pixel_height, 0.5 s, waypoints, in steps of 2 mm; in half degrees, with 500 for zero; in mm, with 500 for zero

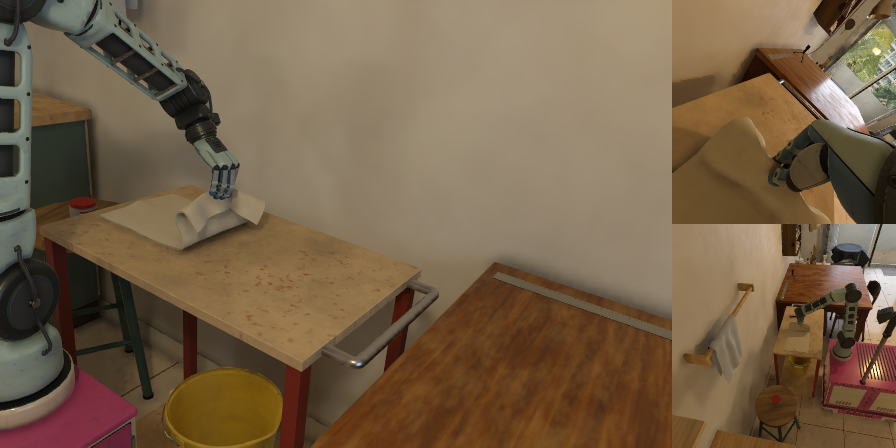R -198 399 1085, 0 100 0, 85 0 -53, 2, tips 13 29 106, 19 44 106, 2 43 105, -11 39 103, -23 40 92. Camera 1304, 4 38 92, 100 -10 0

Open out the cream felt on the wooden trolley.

R194182452500500500498t502524491i497488495m501494497r500499499l500500500
